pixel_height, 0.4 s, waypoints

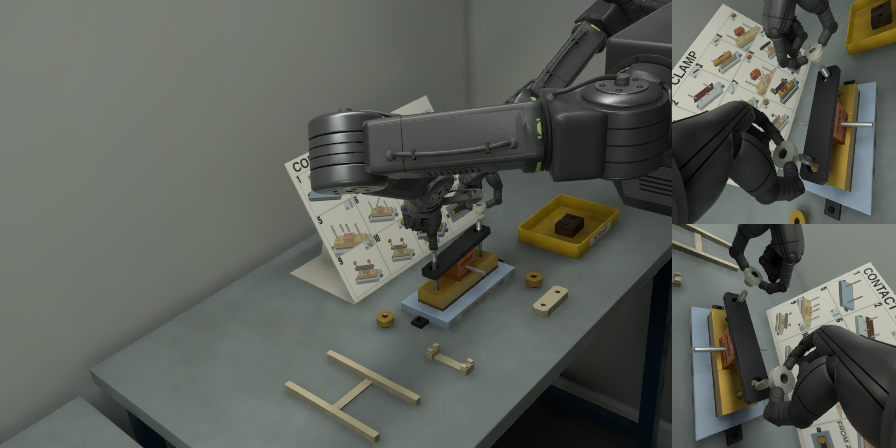R 193 683 1259, 0 100 0, -100 0 -2, 13, tips 14 20 91, 14 55 92, 5 38 53, -8 34 48, -18 34 43. L 91 684 1151, 0 100 -1, 2 -1 -100, 12, tips 15 -21 90, 14 -55 92, 5 -38 53, -8 -35 48, -18 -35 43. Base. Camera 832, -5 48 88, 99 11 0

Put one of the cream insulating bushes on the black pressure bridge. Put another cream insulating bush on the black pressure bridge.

R477211144500500500487t501510496i502488494m500500500r500500500l500500500 L432243143501499500488t499492497i502512494m500500499r500500500l500500500 B499500500
